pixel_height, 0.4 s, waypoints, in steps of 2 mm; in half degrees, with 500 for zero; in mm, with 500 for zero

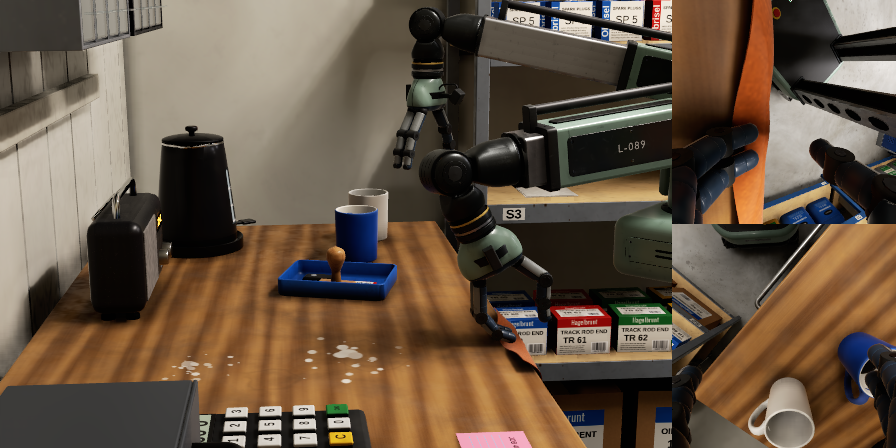R 168 302 1889, 0 100 0, -67 0 -74, 126, tips 0 -75 146, 12 74 147, -12 74 147. L 259 456 1360, 46 89 2, 89 -46 4, 40, tips 0 29 146, 12 -28 146, -12 -28 147. Camera 1365, 0 22 97, 100 1 0

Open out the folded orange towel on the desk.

R426155532 L489324453500500504503t500500500i500498501m500497501
